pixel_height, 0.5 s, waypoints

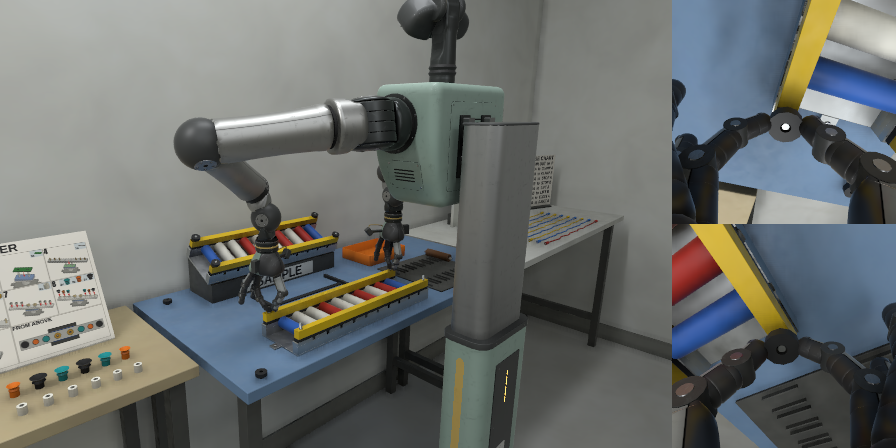R 189 492 1479, 0 100 0, -31 0 95, 21, tips 0 -21 144, 23 78 145, 0 17 146, -23 77 145. L -175 490 1135, 0 100 1, 83 0 -56, 20, tips 0 21 144, 23 -78 145, 0 -17 146, -23 -77 145. Base. Camera 579, 0 23 97, 100 0 0

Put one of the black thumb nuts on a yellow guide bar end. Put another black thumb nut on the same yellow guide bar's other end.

R391263087500632501486t500513495i500500500m500481492r500501500 L269303090500631500486t500488495i500499500m500519492r500500500 B500500500
